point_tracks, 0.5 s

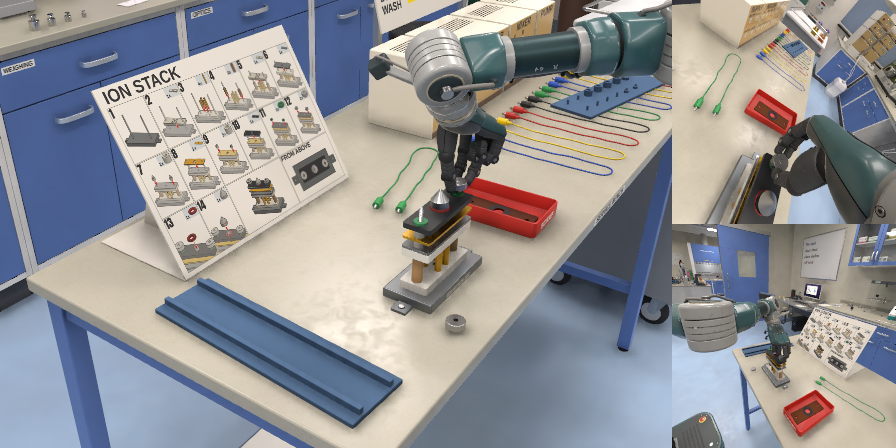R 175 -66 1092, -2 86 51, 64 -38 67, 18, tips 14 29 124, 24 61 125, 6 63 125, -10 41 57, -21 41 52. Base. Camera 636, 0 -87 -50
0: (465.6, 98.7, 1.031)
1: (449.7, 182.0, 1.079)
2: (463.9, 173.0, 1.105)
3: (0.014, 0.029, 0.124)
4: (0.024, 0.061, 0.125)
5: (0.006, 0.063, 0.125)
6: (-0.010, 0.041, 0.057)
7: (-0.021, 0.041, 0.052)
base: (0.000, 0.000, 0.000)

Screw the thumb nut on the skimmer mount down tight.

0: (466.0, 99.4, 1.031)
1: (449.7, 177.2, 1.095)
2: (465.8, 179.8, 1.088)
3: (0.017, 0.043, 0.120)
4: (0.023, 0.055, 0.123)
5: (0.006, 0.057, 0.123)
6: (-0.010, 0.043, 0.056)
7: (-0.021, 0.041, 0.051)
